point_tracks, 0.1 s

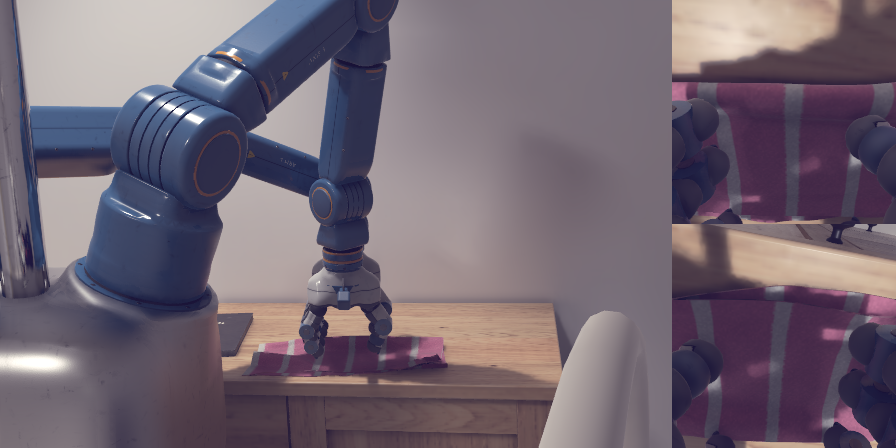R 14 174 1435, 3 96 26, -100 2 6, 63, tips 0 -44 116, 15 42 117, -15 42 117. L 19 157 1520, 4 97 22, 100 -2 -6, 64, tips 0 44 116, 15 -42 117, -15 -42 117. Camera 496, -5 -98 -19
0: (342.1, 262.5, 1.404)
1: (372.3, 338.6, 1.433)
2: (316.9, 339.1, 1.438)
3: (0.000, -0.044, 0.116)
4: (0.015, 0.042, 0.117)
5: (-0.015, 0.042, 0.117)
10: (344.3, 248.6, 1.494)
11: (373.2, 321.3, 1.518)
12: (320.6, 322.2, 1.523)
13: (0.000, 0.044, 0.116)
14: (0.015, -0.042, 0.117)
15: (-0.015, -0.042, 0.117)

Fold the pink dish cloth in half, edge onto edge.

0: (343.2, 272.2, 1.410)
1: (373.2, 347.6, 1.439)
2: (317.9, 348.1, 1.444)
3: (0.000, -0.043, 0.116)
5: (-0.015, 0.043, 0.117)
10: (345.3, 259.5, 1.493)
11: (374.1, 332.0, 1.517)
12: (321.4, 332.8, 1.522)
14: (0.015, -0.043, 0.117)
15: (-0.015, -0.042, 0.118)
